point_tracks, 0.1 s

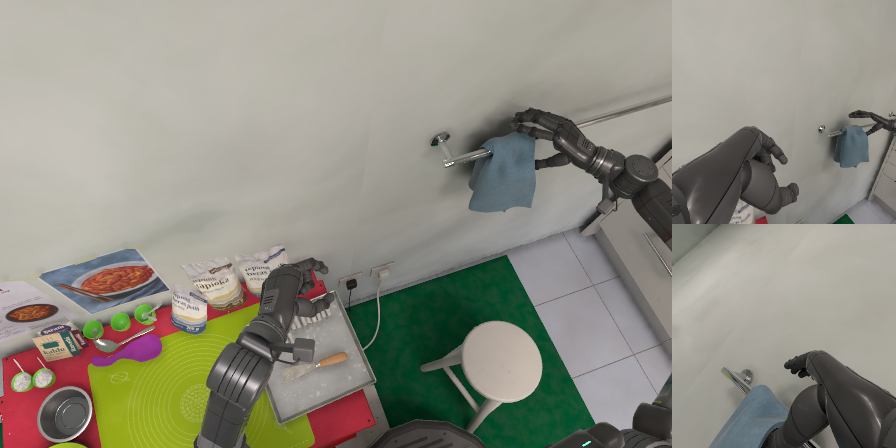R 400 -168 1106, -75 -8 65, -46 -65 -60, 96, tips 15 -12 123, 21 106 124, 4 106 125, -12 107 122, -28 104 102. L -19 100 862, 62 0 79, 20 97 -15, 17, tips 15 -24 124, 15 -70 125, 6 -43 74, -10 -40 66, -22 -39 59. Camera 1410, 2 -43 -90
0: (581.6, 143.4, 1.027)
1: (528.1, 164.2, 1.141)
2: (515.2, 123.7, 1.071)
3: (0.015, -0.012, 0.123)
4: (0.021, 0.106, 0.124)
5: (0.004, 0.106, 0.125)
6: (-0.012, 0.107, 0.122)
7: (-0.028, 0.104, 0.102)
10: (272.4, 290.7, 0.767)
11: (325.9, 294.0, 0.859)
12: (321.5, 272.0, 0.865)
13: (0.015, -0.024, 0.124)
14: (0.015, -0.070, 0.125)
15: (0.006, -0.043, 0.074)
16: (-0.010, -0.040, 0.066)
17: (-0.022, -0.039, 0.059)

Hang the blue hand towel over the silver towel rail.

0: (583.6, 143.0, 1.028)
1: (530.0, 163.8, 1.142)
2: (517.2, 123.3, 1.072)
3: (0.015, -0.013, 0.123)
7: (-0.028, 0.105, 0.102)
10: (272.2, 290.7, 0.767)
11: (325.8, 294.0, 0.859)
12: (321.4, 272.1, 0.865)
14: (0.015, -0.069, 0.125)
17: (-0.021, -0.039, 0.059)
